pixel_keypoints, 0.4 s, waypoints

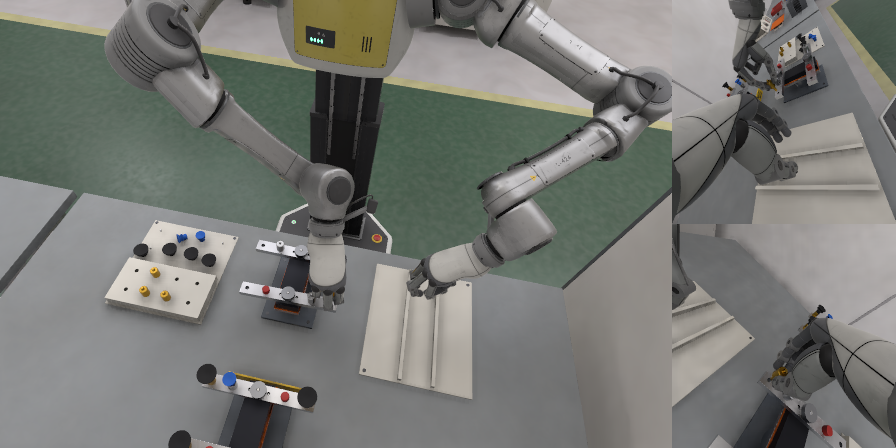R -9 143 804, -5 59 80, 1 80 -59, 9, tips 16 36 134, 26 61 135, 7 62 136, -11 46 60. L 200 130 823, -5 60 80, 98 -11 15, 40, tips 14 -23 134, 26 -79 135, 7 -79 135, -11 -43 71. Base. Camera 860, 5 -60 -80

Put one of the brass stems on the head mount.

R498560505495598501495611508t501516495i498493497m499491496r500499501 L610545500t500500500i500500500m500500500r500500500 B500500500
